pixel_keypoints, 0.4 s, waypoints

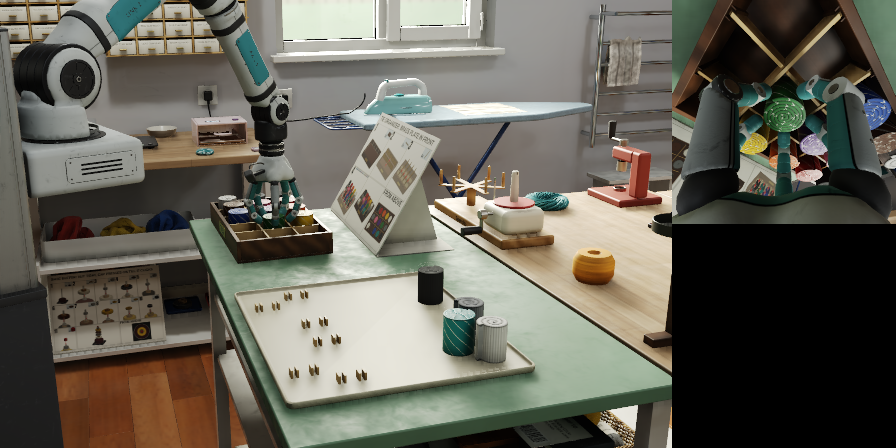R -148 -20 1918, 1 96 28, -16 -28 95, 57, tips 0 -37 146, 35 -11 147, 21 30 147, -22 30 147, -35 -11 147. Base. Camera 1396, -1 -96 -28

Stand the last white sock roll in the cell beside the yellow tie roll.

R440389485443471483440457487t500499500i501500500m501501500r500500500l499500500 B500500500
